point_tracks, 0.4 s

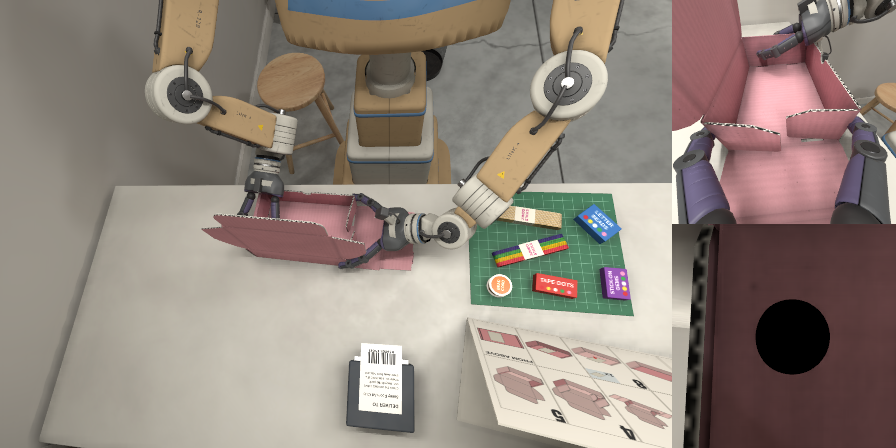R -180 27 808, -14 98 11, 96 16 -21, 4, tips 0 -16 146, 0 5 145. L 30 13 780, -80 2 60, 20 -93 30, 126, tips 0 80 143, 0 -82 141. Base. Camera 1573, -15 -34 -93
0: (263.8, 183.3, 0.796)
1: (252.7, 233.9, 0.811)
2: (262.2, 235.6, 0.806)
3: (0.000, -0.016, 0.146)
4: (0.000, 0.005, 0.145)
10: (396.7, 227.9, 0.708)
11: (354.3, 199.1, 0.802)
12: (341.9, 260.2, 0.758)
13: (0.000, 0.080, 0.143)
14: (0.000, -0.082, 0.141)
base: (0.000, 0.000, 0.000)

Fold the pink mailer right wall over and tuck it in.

0: (265.7, 184.4, 0.810)
1: (254.3, 234.5, 0.818)
2: (262.1, 235.9, 0.814)
3: (0.000, -0.010, 0.144)
4: (0.000, 0.001, 0.143)
10: (396.7, 228.1, 0.708)
11: (354.9, 198.7, 0.802)
12: (341.6, 259.6, 0.758)
13: (0.000, 0.069, 0.147)
14: (0.000, -0.057, 0.149)
